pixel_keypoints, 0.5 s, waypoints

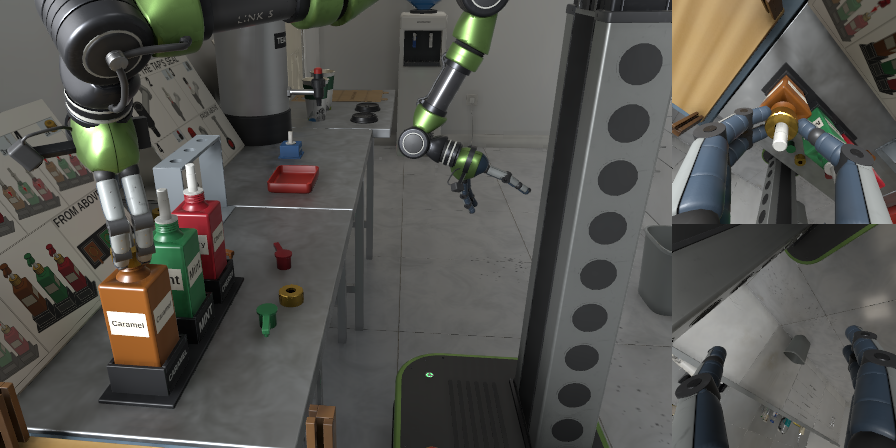R 380 -63 1313, 67 64 36, -62 22 75, 126, tips 0 -75 146, 12 74 147, -12 74 147. L -224 23 594, 5 93 37, -52 -29 80, 27, tips 0 21 145, 12 -22 146, -12 -23 146. Base. Camera 1217, -2 -91 -41

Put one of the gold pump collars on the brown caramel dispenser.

R629407500i500500500m500500500 L274365502303522495282539511t500488496i500510497m500511497 B500500500
